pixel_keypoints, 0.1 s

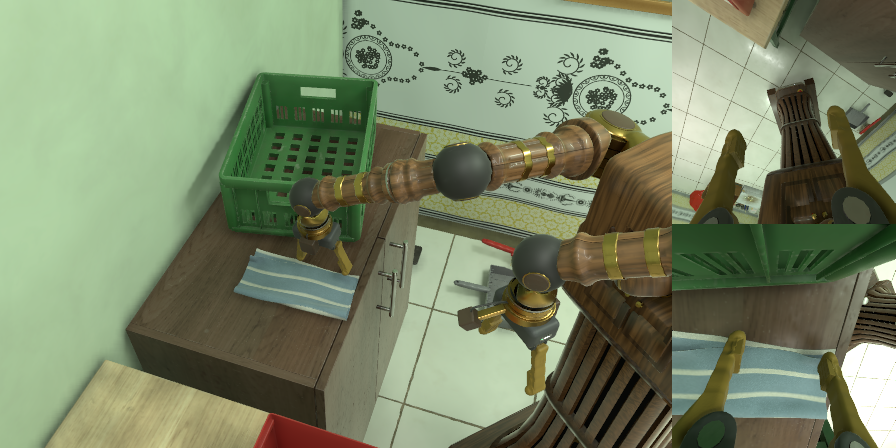R -25 76 1336, 12 60 79, 90 27 -34, 90. L 260 194 941, 2 70 72, -43 -64 63, 100. Camera 1048, -1 -69 -72

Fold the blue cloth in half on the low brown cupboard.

R475497492460540489503553499 L689621500649649500698742500
